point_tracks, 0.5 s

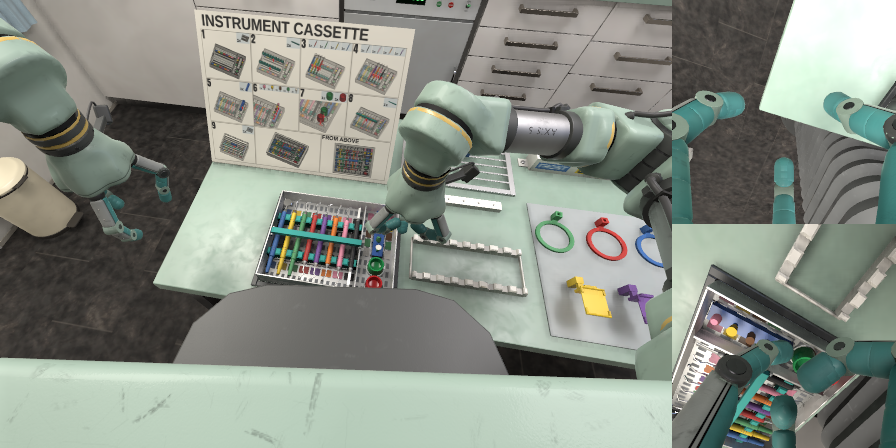R 119 8 549, 0 50 87, -14 86 -49, 10, tips 0 0 147, 17 10 108, -17 9 108. L -319 -24 495, 0 52 86, 76 -56 34, 69, tips 0 43 147, 37 -21 147, -37 -21 147. Base. Head 2 59. Camera 556, 0 -51 -86
0: (417.2, 186.9, 0.445)
1: (402.1, 220.2, 0.556)
2: (401.5, 234.6, 0.542)
3: (0.000, 0.000, 0.147)
4: (0.017, 0.010, 0.108)
5: (-0.017, 0.009, 0.108)
10: (85.2, 155.8, 0.392)
11: (163.3, 193.9, 0.510)
12: (109.1, 223.8, 0.480)
13: (0.000, 0.043, 0.147)
14: (0.037, -0.021, 0.147)
15: (-0.037, -0.021, 0.147)
base: (0.000, 0.000, 0.000)
head: (0.031, 1.028)

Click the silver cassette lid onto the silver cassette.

0: (484.0, 151.8, 0.448)
1: (456.1, 192.6, 0.559)
2: (456.6, 206.1, 0.544)
4: (0.017, 0.009, 0.108)
5: (-0.017, 0.010, 0.109)
10: (85.9, 155.7, 0.392)
11: (163.8, 193.8, 0.510)
12: (109.6, 223.7, 0.480)
13: (0.000, 0.042, 0.147)
head: (0.029, 1.026)
